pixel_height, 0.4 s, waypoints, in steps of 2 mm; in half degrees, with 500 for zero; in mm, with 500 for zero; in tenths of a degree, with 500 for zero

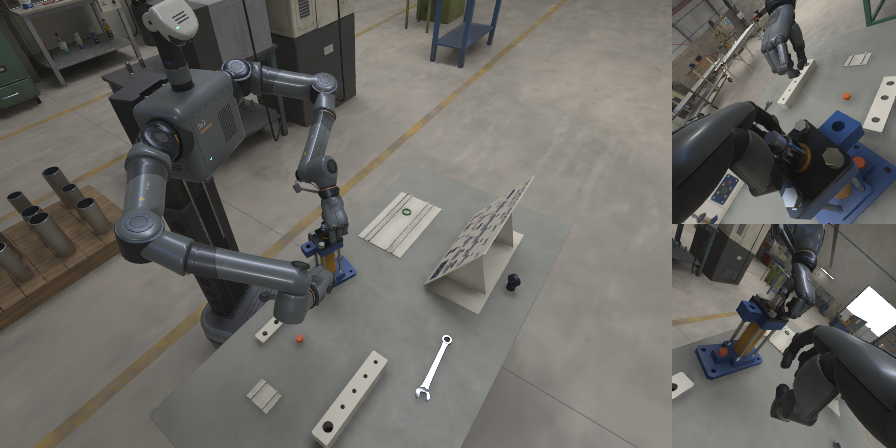R -89 864 611, 11 96 25, 41 -28 87, 11, tips 17 27 107, 26 66 109, 6 44 75, -13 40 66. L -56 858 799, 0 100 -4, -34 4 94, 0, tips 16 -42 104, 24 -50 105, 6 -45 63, -14 -43 56. Base. Camera 1839, -4 70 71, 100 6 0

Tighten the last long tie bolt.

R321290487500500500499t500500500i501500500m500500500r500500500 L335238491501500499500t503491498i499507498m500500500r500500500 B500500499
